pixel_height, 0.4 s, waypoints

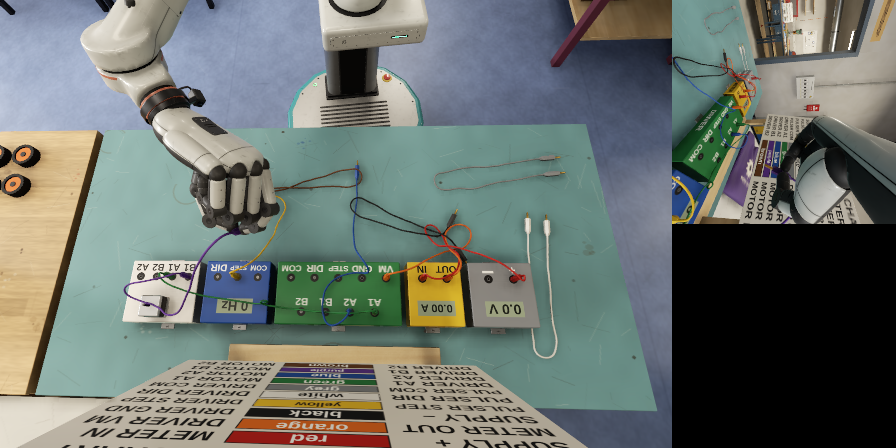R -176 508 154, -3 62 -79, 96 -20 -19, 0, tips 25 54 155, 26 78 157, 9 64 89, -14 61 80, -31 59 73. Base. Camera 774, -4 95 32, 100 5 0

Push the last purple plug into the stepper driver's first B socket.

R243258265480486513500t501511495i502489494m500500500r500500500l500500500 B500500500
